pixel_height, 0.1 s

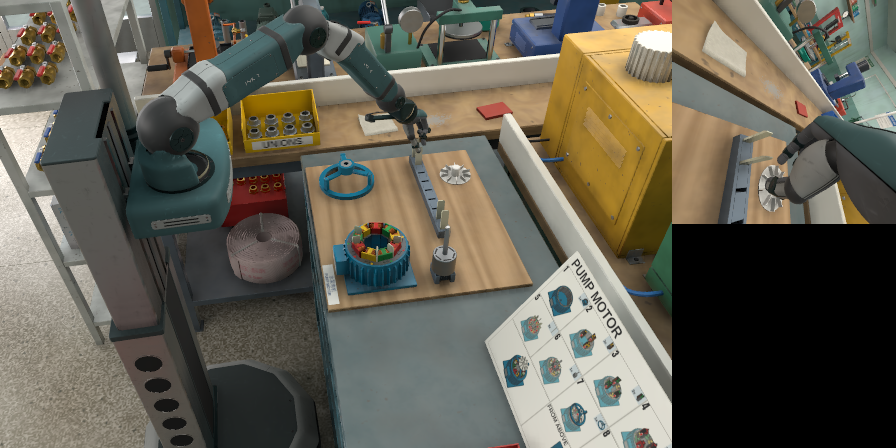R 204 993 1395, 26 96 -15, 49 0 87, 12, tips 15 28 124, 16 66 125, 6 44 74. Base. Camera 1113, -2 68 73, 100 4 0

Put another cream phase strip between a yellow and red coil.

R420143119500500499499t500500500i500499500m500499500 B500500500
